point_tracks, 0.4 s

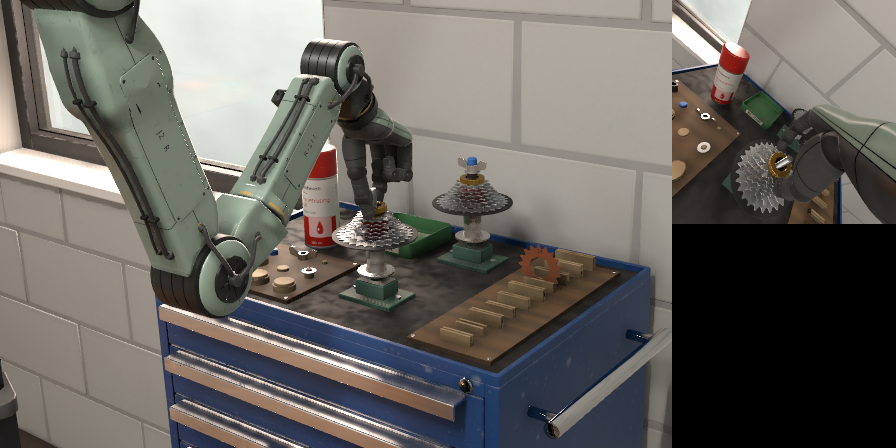R 57 -35 1632, 5 94 33, 54 -31 78, 25, tips 10 26 149, 30 86 150, 8 54 83, -14 51 75. Base. Camera 656, -5 -94 -33
0: (369.5, 122.4, 1.592)
1: (364.6, 203.9, 1.614)
2: (380.0, 195.3, 1.650)
3: (0.010, 0.026, 0.149)
4: (0.030, 0.086, 0.150)
5: (0.008, 0.054, 0.083)
6: (-0.014, 0.051, 0.075)
base: (0.000, 0.000, 0.000)

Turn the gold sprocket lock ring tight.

0: (369.6, 122.5, 1.592)
1: (368.8, 201.8, 1.624)
2: (376.3, 197.6, 1.641)
3: (0.002, 0.043, 0.149)
4: (0.039, 0.070, 0.149)
6: (-0.014, 0.050, 0.075)
